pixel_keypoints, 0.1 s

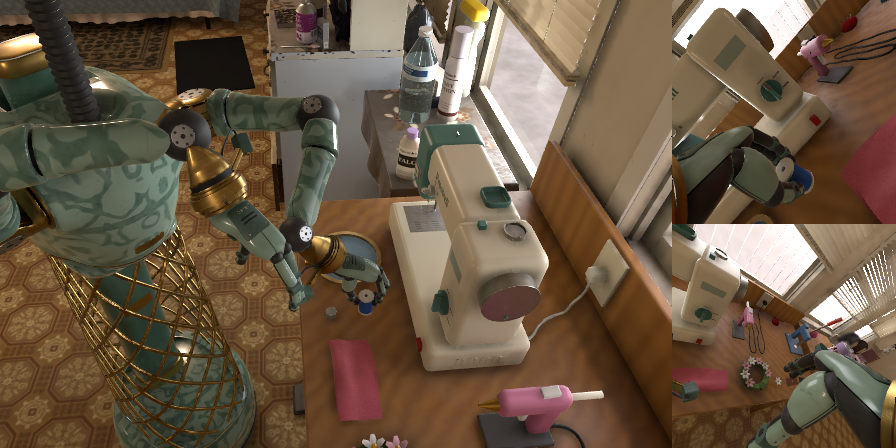R -84 67 631, -2 71 70, 77 46 -44, 81, tips 13 -10 103, 18 89 104, 3 90 105. L 55 134 905, 12 70 71, -99 15 2, 20, tips 12 -21 104, 20 -53 106, 5 -53 105. Camera 808, 2 -71 -70

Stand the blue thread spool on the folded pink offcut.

R424476499405551499462611499 L522568461520635465534631465t501485496i498509497m500506498
